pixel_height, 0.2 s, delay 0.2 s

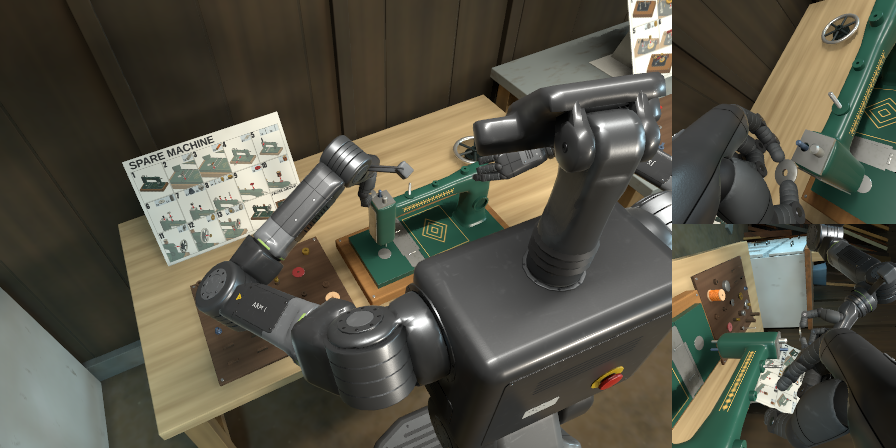R 260 755 793, -54 68 50, -78 -18 -59, 10, tips 15 29 124, 15 64 125, 6 43 75, -10 40 66, -22 39 59. L 10 763 755, 1 100 3, -23 3 -97, 10, tips 18 -29 107, 18 -64 108, 6 -45 65, -10 -42 58, -22 -41 52. Base. Camera 1036, -6 75 66, 100 8 0

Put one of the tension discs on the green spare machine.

R482173280500500500501t500500500i499501501m500500500r500500499l500500500 L399181271500500500490t499497498i501505497m500500500r500499499l501501500 B500500500
